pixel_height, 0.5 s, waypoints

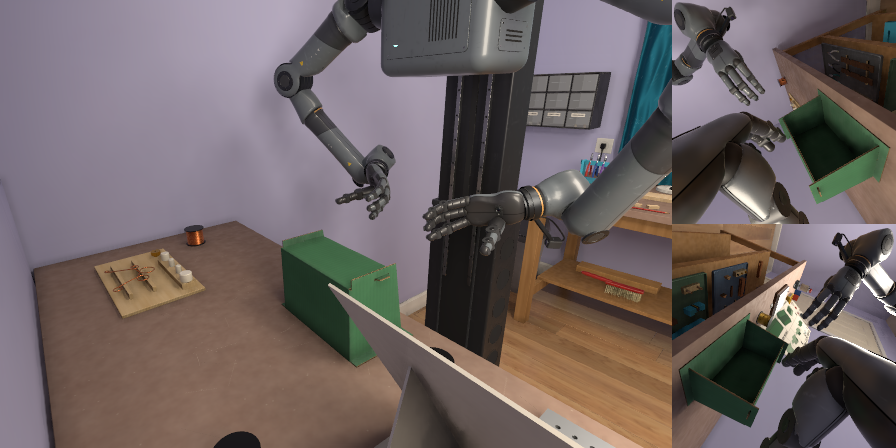R 43 267 882, -75 30 -59, 61 -1 -79, 96, tips 17 -13 122, 29 106 124, 6 107 124, -18 107 121. L 218 267 653, -75 31 -58, 61 0 -79, 96, tips 17 13 122, 29 -106 123, 6 -107 125, -18 -107 121. Base. Camera 445, -1 34 94, 100 2 0

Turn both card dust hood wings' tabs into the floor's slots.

done
